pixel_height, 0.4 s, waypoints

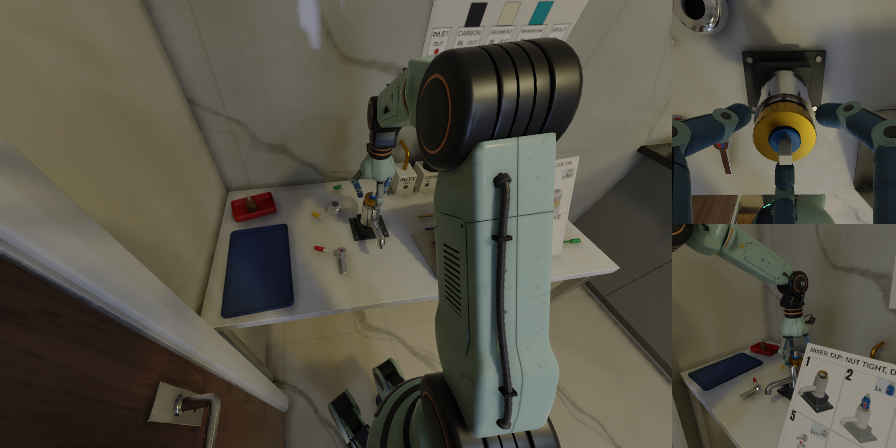R 112 488 549, 0 100 0, 93 0 -38, 59, tips 0 -38 146, 32 18 146, -32 19 146. Base. Camera 632, 0 74 67, 100 0 0

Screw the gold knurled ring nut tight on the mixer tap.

R372196144500401500503t500499500i501501501m499500501 B500501500
